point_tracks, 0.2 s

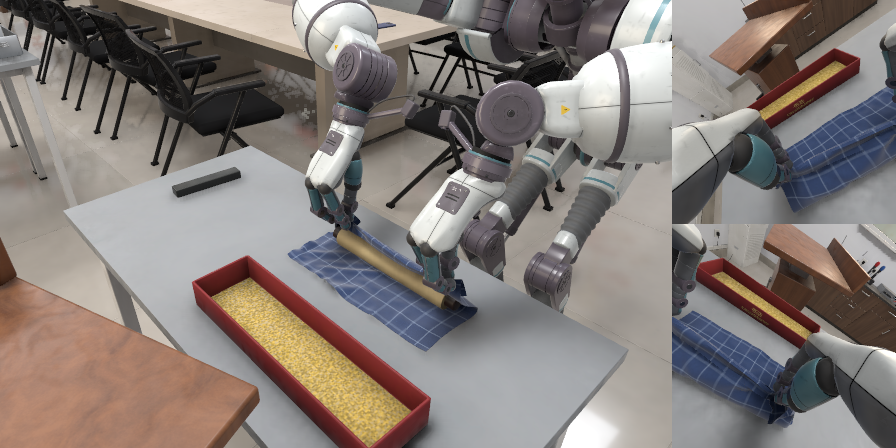R 12 -14 941, 16 76 64, -73 52 -44, 0, tips 23 49 154, 33 64 155, 6 59 154. L 158 76 778, 15 75 64, 73 -53 44, 0, tips 19 -49 154, 29 -63 155, 5 -60 154. Base. Camera 1363, -2 -84 -55
0: (331.3, 160.1, 0.864)
1: (345.8, 212.4, 0.945)
2: (337.9, 218.1, 0.936)
3: (0.023, 0.049, 0.154)
4: (0.033, 0.064, 0.155)
5: (0.006, 0.059, 0.154)
10: (438.5, 212.8, 0.701)
11: (444.8, 270.1, 0.783)
12: (436.3, 277.7, 0.774)
13: (0.019, -0.049, 0.154)
14: (0.029, -0.063, 0.155)
15: (0.005, -0.060, 0.154)
base: (0.000, 0.000, 0.000)

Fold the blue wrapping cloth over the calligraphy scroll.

0: (325.0, 167.3, 0.864)
1: (342.0, 217.7, 0.946)
2: (333.9, 223.8, 0.938)
3: (0.025, 0.081, 0.140)
4: (0.028, 0.043, 0.146)
5: (0.007, 0.051, 0.149)
10: (430.1, 225.0, 0.701)
11: (439.3, 279.4, 0.784)
12: (430.7, 287.4, 0.776)
13: (0.025, -0.081, 0.141)
14: (0.028, -0.042, 0.145)
15: (0.007, -0.052, 0.150)
